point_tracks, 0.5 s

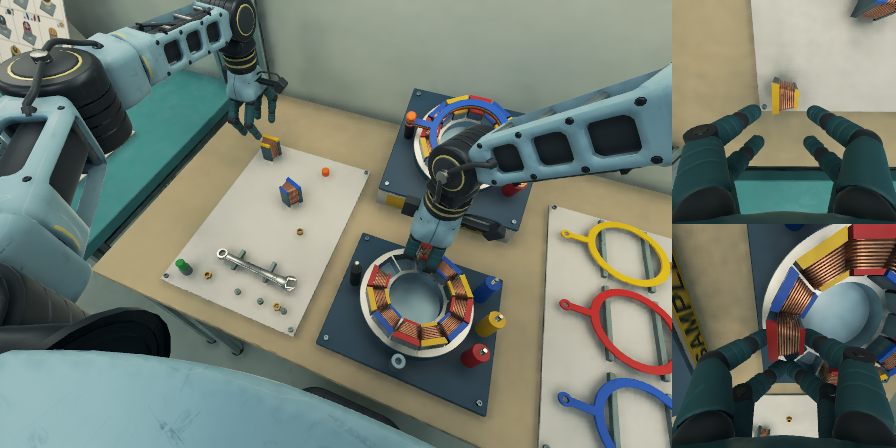R 149 45 552, -2 54 84, -38 77 -51, 26, tips 19 -19 130, 19 23 131, -19 6 130, -19 -3 130. L -178 -227 710, 0 55 83, -38 77 -51, 44, tips 18 30 131, 19 -30 131, -19 -29 131, -19 29 131. Base. Camera 1445, 0 -55 -83
0: (440.2, 209.4, 0.451)
1: (422.8, 238.4, 0.563)
2: (416.4, 259.7, 0.540)
3: (0.019, -0.019, 0.130)
4: (0.019, 0.023, 0.131)
5: (-0.019, 0.006, 0.130)
6: (-0.019, -0.003, 0.130)
10: (243.3, 72.2, 0.610)
11: (249.1, 131.5, 0.693)
12: (263.5, 114.3, 0.726)
13: (0.018, 0.030, 0.131)
14: (0.019, -0.030, 0.131)
15: (-0.019, -0.029, 0.131)
16: (-0.019, 0.029, 0.131)
base: (0.000, 0.000, 0.000)

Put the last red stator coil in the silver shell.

0: (438.8, 212.0, 0.455)
1: (421.5, 243.5, 0.564)
2: (417.1, 258.0, 0.548)
3: (0.019, 0.004, 0.120)
4: (0.019, -0.018, 0.107)
5: (-0.019, -0.027, 0.105)
6: (-0.019, 0.031, 0.103)
10: (243.2, 72.1, 0.609)
11: (249.0, 131.4, 0.693)
12: (263.3, 114.3, 0.726)
14: (0.019, -0.031, 0.131)
15: (-0.019, -0.030, 0.131)
